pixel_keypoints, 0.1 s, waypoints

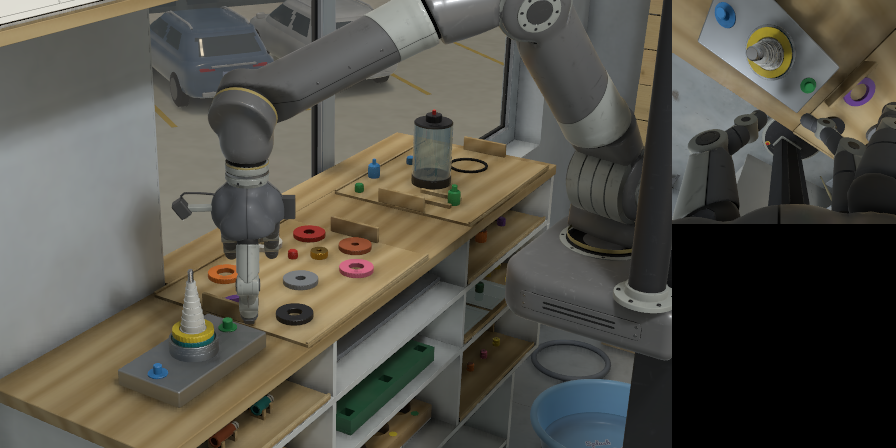R -122 102 1564, -1 92 40, -5 -40 92, 45, tips 0 -35 176, 30 124 157, 0 33 178, -30 125 157. Base. Camera 812, 1 -92 -39

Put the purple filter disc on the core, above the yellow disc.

R417480514422611514416579515t500500501i500500499m500500500r500500500 B500500500
